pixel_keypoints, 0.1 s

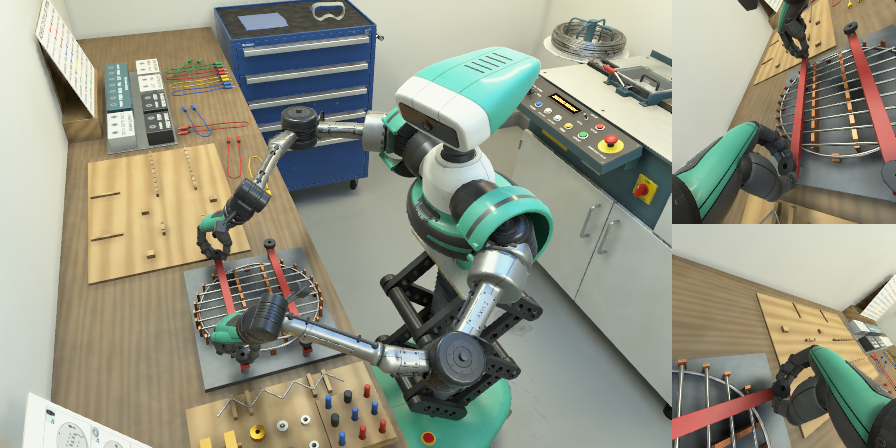R -289 72 1343, -3 79 61, -91 -27 31, 22, tips 14 29 124, 24 66 125, 7 66 125, -10 43 56, -22 41 51. L -186 259 1109, -1 78 62, 78 40 -49, 20, tips 16 -28 124, 24 -63 125, 6 -64 126, -10 -42 56, -22 -41 51. Base. Camera 965, 1 -78 -63

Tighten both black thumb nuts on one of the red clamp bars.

R376485499384547499379538502t503514496i499493498m500494498r500500500l501499501 L401630499408698500404684499t498486496i499504499m500508497r500500500l501501501 B500500500
